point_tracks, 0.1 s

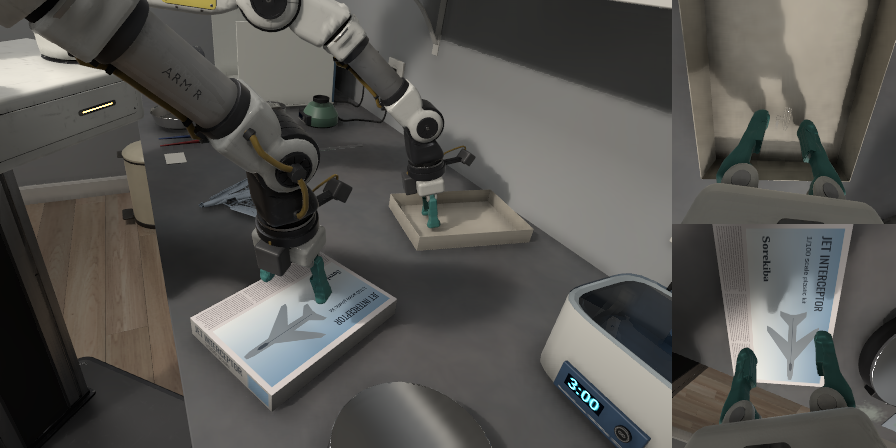R -52 72 559, 2 73 68, 89 30 -34, 64. L 186 -19 871, 19 83 53, 6 53 -85, 32. Camera 1215, 7 -85 -53
0: (284.9, 208.2, 0.477)
1: (266.0, 268.8, 0.573)
2: (323.5, 291.5, 0.545)
10: (424.3, 158.4, 0.807)
11: (432.8, 220.4, 0.849)
12: (426.3, 206.8, 0.893)

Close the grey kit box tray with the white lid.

0: (284.6, 208.0, 0.477)
1: (265.8, 268.7, 0.573)
2: (323.3, 291.4, 0.544)
10: (425.8, 140.1, 0.787)
11: (434.6, 205.1, 0.827)
12: (427.4, 191.0, 0.875)
